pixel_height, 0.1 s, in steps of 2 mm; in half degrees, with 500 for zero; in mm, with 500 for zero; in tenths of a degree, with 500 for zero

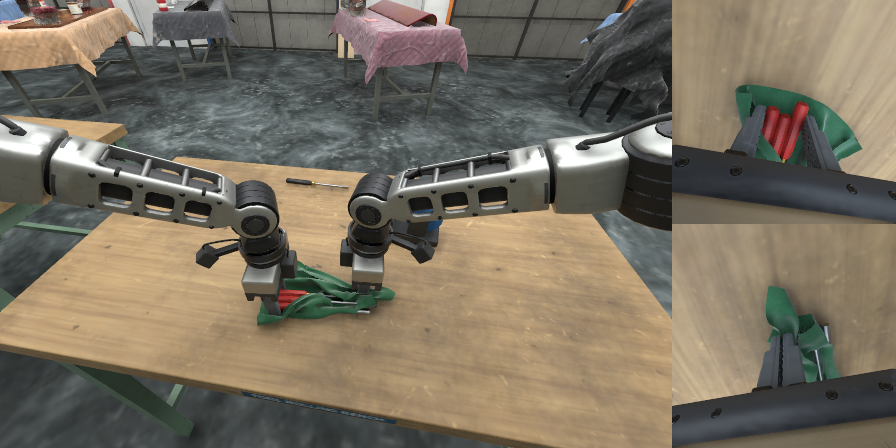R 52 452 312, 0 100 0, -10 0 -100, 2. L -108 451 291, 0 100 0, 4 0 100, 42. Base. Camera 1318, 0 68 73, 100 0 0

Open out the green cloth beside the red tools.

R363288432500500500498 L274296434500499500495 B500500500
